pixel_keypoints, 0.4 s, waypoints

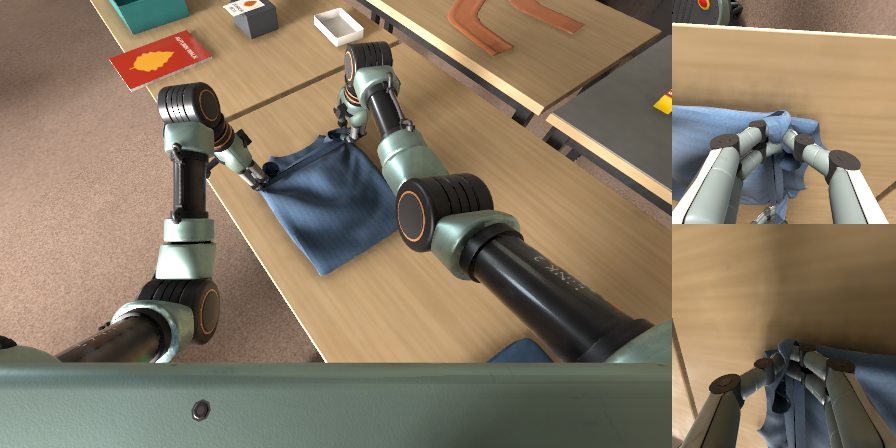R 25 -232 786, -13 22 97, 58 81 -11, 0, tips 0 -7 144, 12 5 145, -12 7 146. L -177 -106 714, 23 34 91, -59 -70 41, 0, tips 0 6 143, 12 -8 146, -12 -8 146. Base. Head 0 60. Camera 1396, 0 -49 -87

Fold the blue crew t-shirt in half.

R518316501506353501512366500t500491501i500509501m500507500 L392385499417422503425434497t500509502i500494501m500493501 B499500500 E500495
